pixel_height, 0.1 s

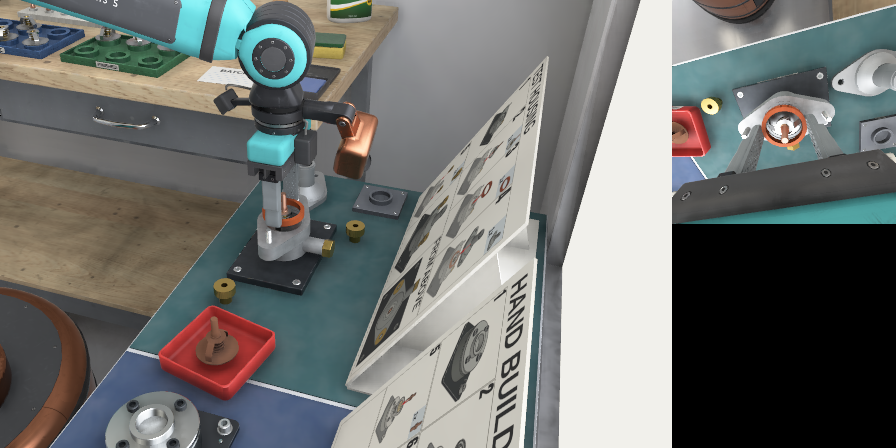R -61 482 731, 0 100 0, 29 0 96, 57. Camera 569, 1 57 82, 100 -3 0

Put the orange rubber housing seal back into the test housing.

R282206081500500500490
